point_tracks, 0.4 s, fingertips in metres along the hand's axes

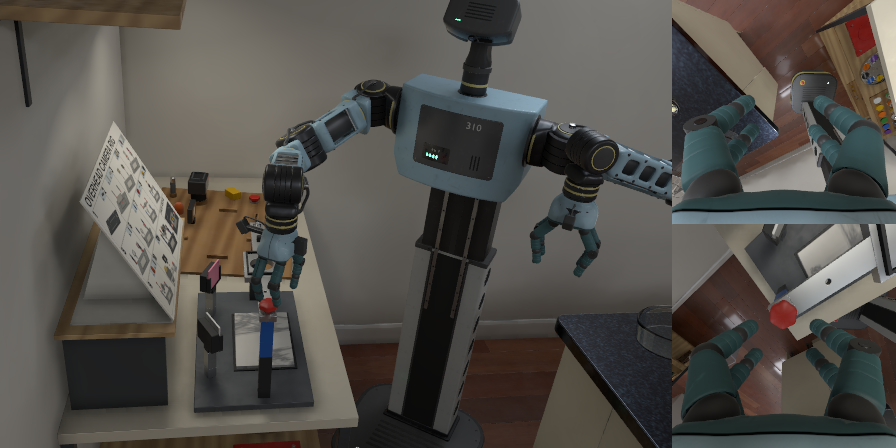R -113 124 1231, -9 88 46, 40 -39 83, 53, tips 18 -34 131, 19 35 131, -19 34 131, -19 -34 131. L 425 67 1215, -9 88 46, -89 -29 37, 60, tips 19 38 131, 19 -38 131, -19 -37 131, -19 38 131. Base. Camera 978, 9 -88 -46
0: (279.4, 232.7, 1.175)
1: (266.9, 296.5, 1.201)
2: (285.0, 278.6, 1.261)
3 thumb: (0.018, -0.034, 0.131)
4 index: (0.019, 0.035, 0.131)
5 middle: (-0.019, 0.034, 0.131)
6 ring: (-0.019, -0.034, 0.131)
10: (575.5, 201.6, 1.160)
11: (537.5, 251.8, 1.230)
12: (580.3, 264.7, 1.201)
13 thumb: (0.019, 0.038, 0.131)
14 index: (0.019, -0.038, 0.131)
15 middle: (-0.019, -0.037, 0.131)
16 ring: (-0.019, 0.038, 0.131)
base: (0.000, 0.000, 0.000)

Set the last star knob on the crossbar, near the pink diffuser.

0: (278.8, 230.8, 1.178)
1: (266.6, 294.4, 1.204)
2: (284.5, 276.8, 1.263)
3 thumb: (0.018, -0.035, 0.131)
4 index: (0.019, 0.034, 0.131)
10: (574.3, 199.3, 1.163)
11: (536.6, 249.7, 1.233)
12: (579.3, 262.4, 1.204)
13 thumb: (0.019, 0.039, 0.131)
14 index: (0.019, -0.037, 0.131)
15 middle: (-0.019, -0.038, 0.131)
base: (-0.060, -0.043, 0.000)
